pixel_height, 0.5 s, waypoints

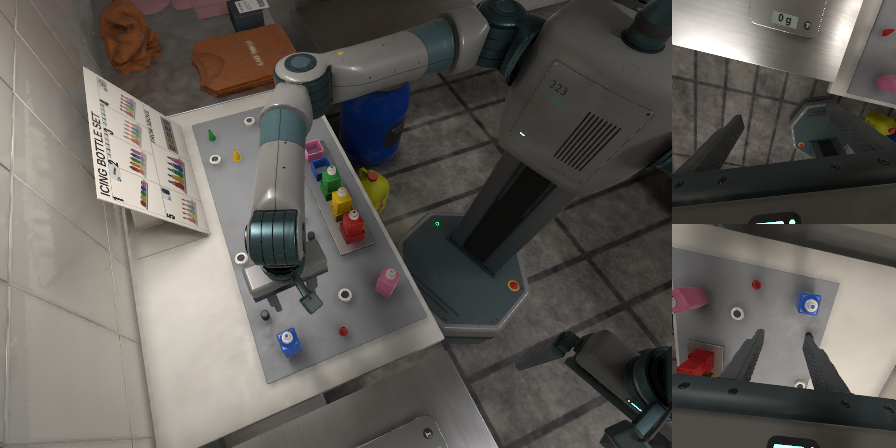R -70 700 228, 1 100 1, -91 1 -42, 60. L 343 579 39, 0 100 0, -69 0 73, 128. Base. Camera 876, 2 87 49, 100 -2 0

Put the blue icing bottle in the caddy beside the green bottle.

R286333151499499502500 L566398296500500500500 B500500500
